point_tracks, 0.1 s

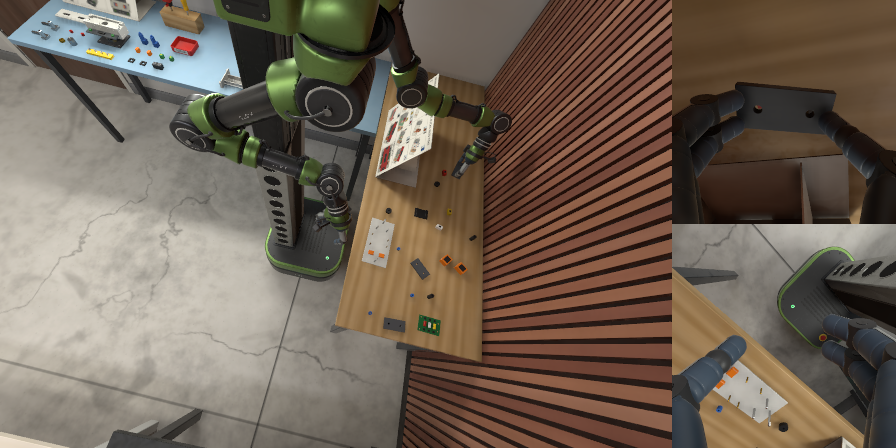R -21 27 936, -23 41 88, -61 -77 20, 60, tips 0 -39 146, 12 38 146, -12 38 147. L 538 -242 1207, -6 32 95, -50 81 -30, 59, tips 0 37 146, 12 -39 147, -12 -39 147. Base. Camera 1069, 11 -39 -91
0: (337.0, 215.6, 0.830)
1: (335.9, 240.4, 0.928)
2: (321.4, 222.0, 0.944)
3: (0.000, -0.039, 0.146)
4: (0.012, 0.038, 0.146)
5: (-0.012, 0.038, 0.147)
10: (474.5, 151.2, 1.093)
11: (456.4, 173.8, 1.195)
12: (463.1, 160.0, 1.219)
13: (0.000, 0.037, 0.146)
14: (0.012, -0.039, 0.147)
15: (-0.012, -0.039, 0.147)
base: (0.000, 0.000, 0.000)

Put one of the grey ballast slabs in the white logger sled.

0: (336.8, 215.6, 0.830)
1: (335.8, 240.3, 0.928)
2: (321.3, 222.0, 0.944)
3: (0.000, -0.039, 0.145)
10: (465.6, 166.3, 1.068)
11: (447.3, 186.2, 1.172)
12: (455.9, 176.6, 1.190)
13: (0.000, 0.018, 0.142)
14: (0.012, -0.024, 0.145)
15: (-0.012, -0.024, 0.145)
